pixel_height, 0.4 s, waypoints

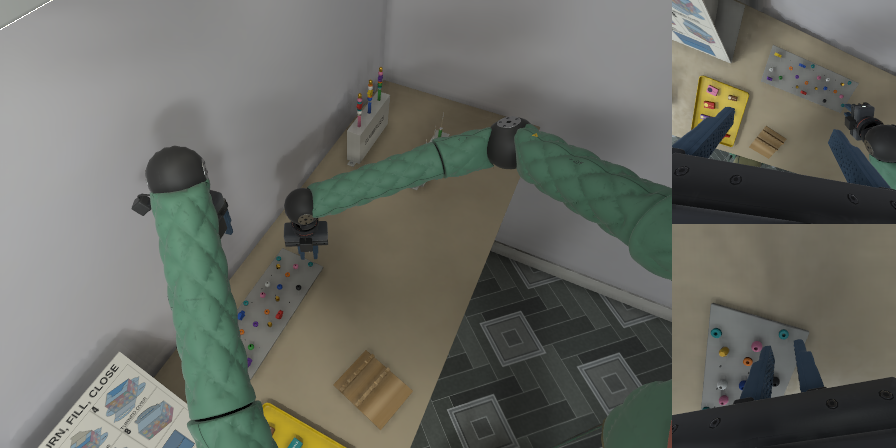R -99 1057 694, 0 100 0, 100 0 3, 24. L -246 701 465, 0 100 0, 33 0 94, 110. Base. Camera 1123, -2 80 60, 100 2 0

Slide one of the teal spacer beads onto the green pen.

R309261022500500500500 L210253421500500500500 B500500500
